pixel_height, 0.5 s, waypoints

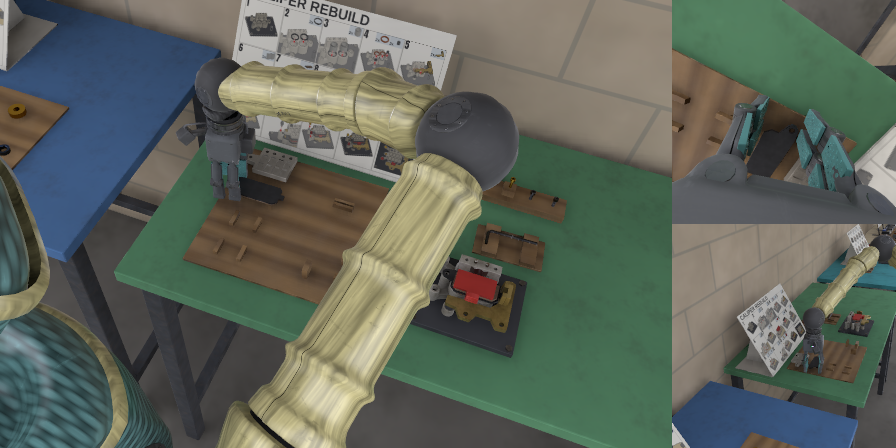R -138 937 836, 0 100 0, 13 0 99, 49. Base. Camera 971, 5 78 62, 100 -7 0

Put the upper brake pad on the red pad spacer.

R229179034500500499483 B500500500
